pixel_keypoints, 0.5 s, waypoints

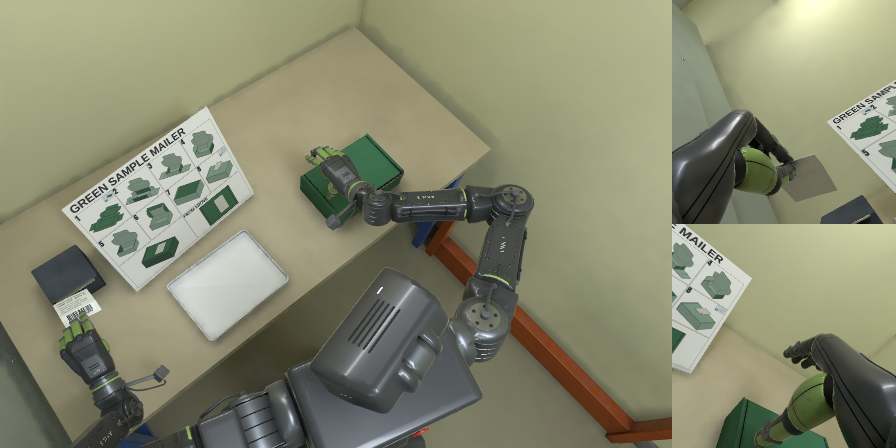R -39 -122 1260, -37 -2 93, -45 -87 -19, 96, tips 15 -9 124, 21 103 125, 4 103 125, -13 102 121, -28 102 104. L -541 201 1054, -55 -57 61, 10 68 73, 0, tips 15 -39 124, 17 -51 125, 6 -44 66, -10 -41 59, -22 -40 53. Base. Camera 1280, 8 -44 -89

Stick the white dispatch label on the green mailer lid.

R501422499493457499473397499t500499500i500501500m500500500r500500500l500500500 L262701500t501495498i501504499m500500500r500500500l500500500 B501492501
